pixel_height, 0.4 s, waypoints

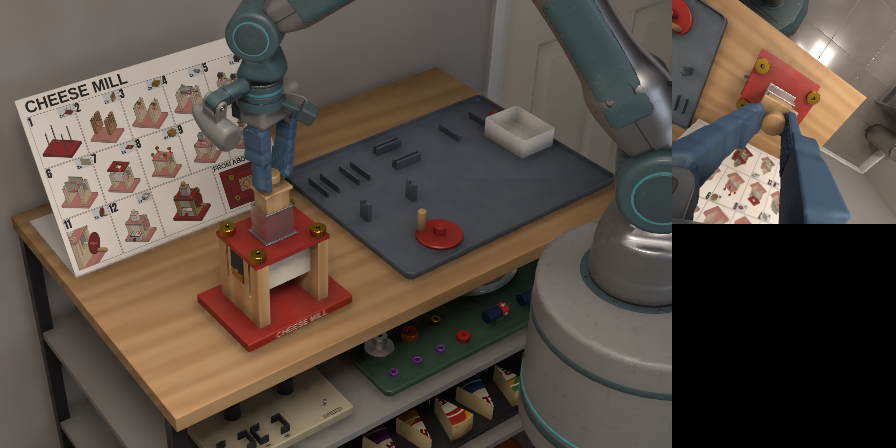R -98 921 1368, 1 100 0, -62 0 -78, 26. Base. Camera 1165, 0 59 81, 100 -1 0

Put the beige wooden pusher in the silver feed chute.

R264186233500500500474 B500500500
